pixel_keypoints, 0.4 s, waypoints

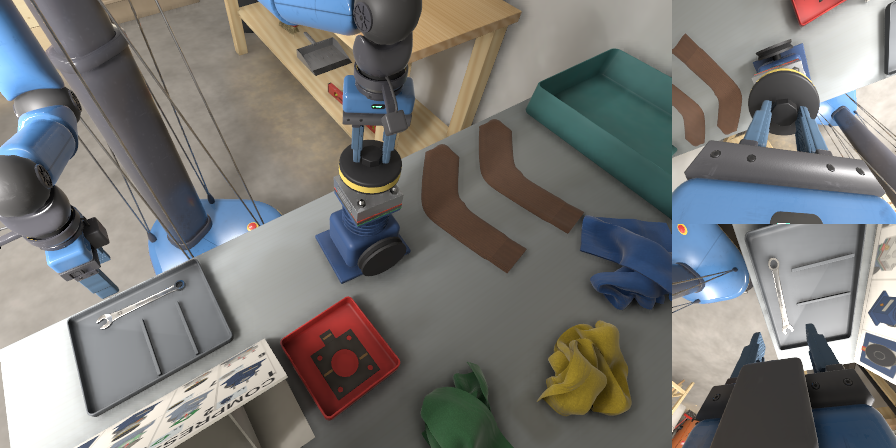R -393 84 651, 0 58 81, 50 70 -50, 60. L 57 -116 618, -1 57 82, -100 -4 2, 36. Base. Camera 1589, 0 -57 -82

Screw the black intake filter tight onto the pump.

R227514498263545500272600500 L542295501531385507539396494 B500500500
